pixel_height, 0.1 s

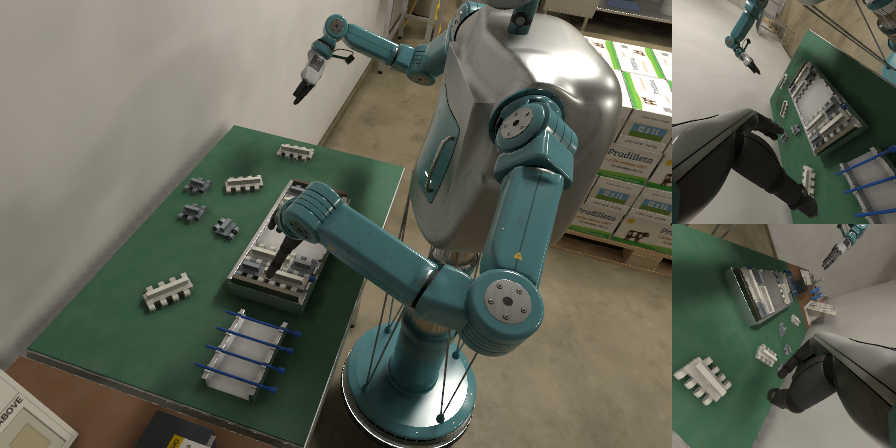R -52 709 1321, -44 89 10, -21 0 -98, 10, tips 15 29 124, 15 64 125, 6 44 75. L -58 643 631, -42 91 0, -1 -1 -100, 96, tips 15 12 123, 21 -106 124, 4 -106 125. Base. Camera 911, 6 67 74, 100 -8 0

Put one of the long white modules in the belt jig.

R297098200500500500499t500500500i500501500m500500500 L274248266t500500500i500500500m500500500 B500500500
